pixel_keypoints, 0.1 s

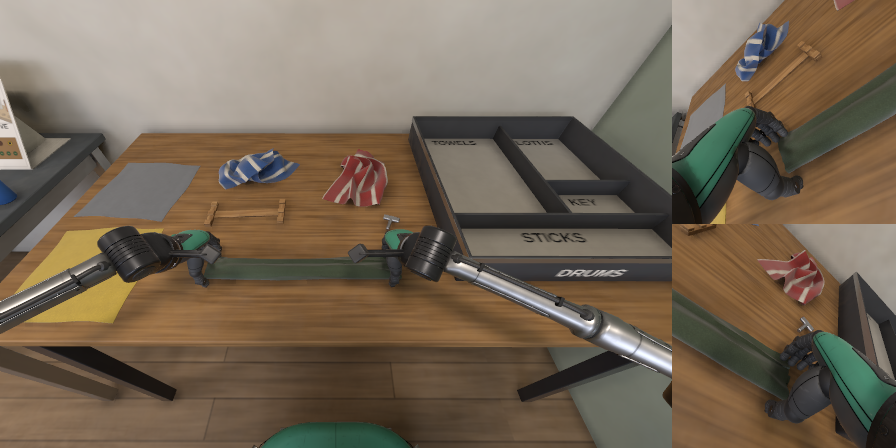R 121 95 600, 0 67 74, 0 -74 67, 60, tips 15 9 125, 21 84 126, 4 84 125, -13 85 122, -27 87 109. L -280 96 600, 0 67 74, 0 74 -67, 60, tips 15 -9 124, 21 -84 125, 4 -84 125, -13 -85 122, -27 -87 109. Base. Head 0 43. Camera 536, 0 -67 -74

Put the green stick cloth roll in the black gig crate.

R561513509554586512550544504t500500500i500500500m500500500r500500500 L355515511370586513380545505t500499500i500500500m500501500r500500500l500500500 B500500500
